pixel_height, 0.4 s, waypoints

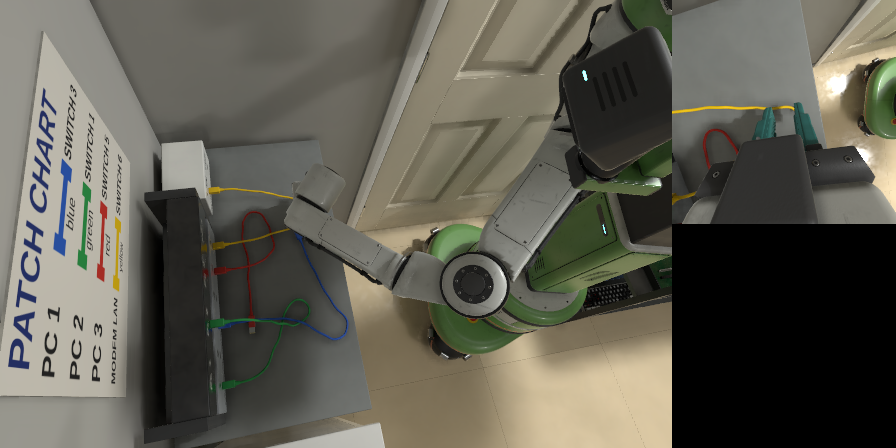R 38 867 462, -6 91 40, 99 0 13, 29. Base. Camera 919, 11 91 41, 99 -12 0

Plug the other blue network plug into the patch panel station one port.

R300233057512468503501 B500500500
